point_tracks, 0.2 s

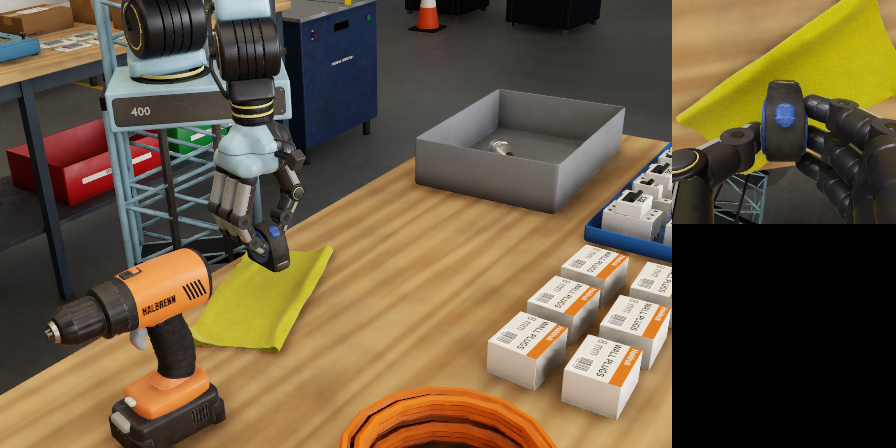R -111 9 1219, 4 90 43, -77 30 -57, 26, tips 0 -26 175, 30 23 178, 0 24 178, -30 23 178. Camera 641, -3 -90 -43
0: (255.7, 155.1, 1.167)
1: (274.4, 224.3, 1.232)
2: (249.6, 233.7, 1.206)
3: (0.000, -0.026, 0.175)
4: (0.030, 0.023, 0.178)
5: (0.000, 0.024, 0.178)
6: (-0.030, 0.023, 0.178)

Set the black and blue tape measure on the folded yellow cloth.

0: (244.9, 172.3, 1.170)
1: (259.8, 242.1, 1.231)
2: (242.9, 248.5, 1.213)
3: (0.000, -0.007, 0.168)
4: (0.030, 0.013, 0.175)
5: (0.000, 0.012, 0.175)
6: (-0.030, 0.013, 0.175)
